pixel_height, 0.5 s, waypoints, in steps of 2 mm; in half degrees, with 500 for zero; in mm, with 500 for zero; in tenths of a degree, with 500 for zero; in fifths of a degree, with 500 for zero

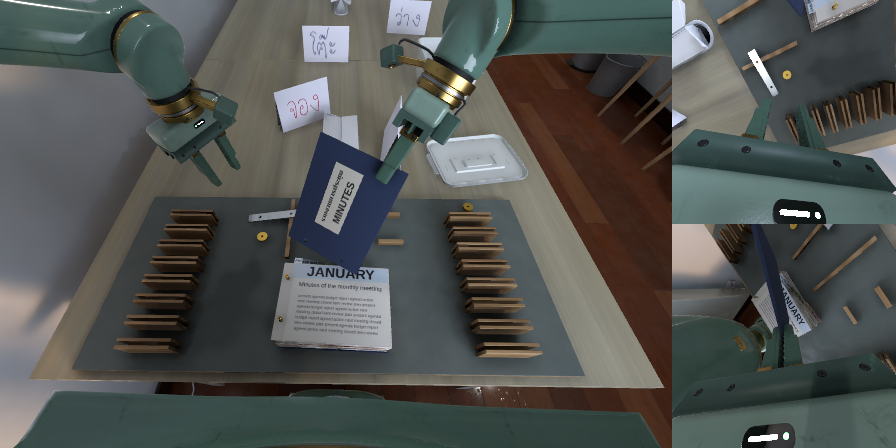R 76 306 298, -44 84 -31, 39 49 78, 4. L -201 358 355, 14 99 0, -59 8 -80, 36. Base. Head 2 56. Camera 1342, 0 83 56, 100 0 0

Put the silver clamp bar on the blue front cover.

R394218495467545539496 L238177475508569500500 B500500500
